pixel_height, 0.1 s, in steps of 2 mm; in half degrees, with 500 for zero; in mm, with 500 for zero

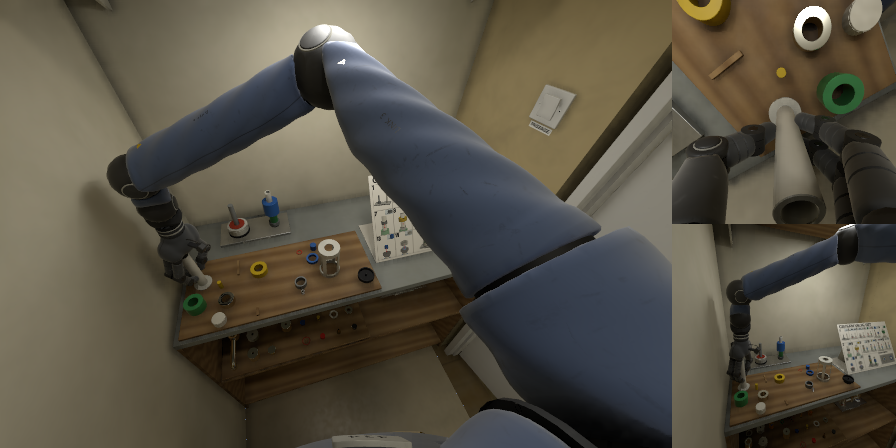R -427 642 454, -7 100 3, -37 0 -93, 16, tips 0 -19 175, 15 22 178, -15 17 176. Camera 1541, 0 70 71, 100 0 0

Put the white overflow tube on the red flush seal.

R194268452500500500485t500507498i500491497m500498499
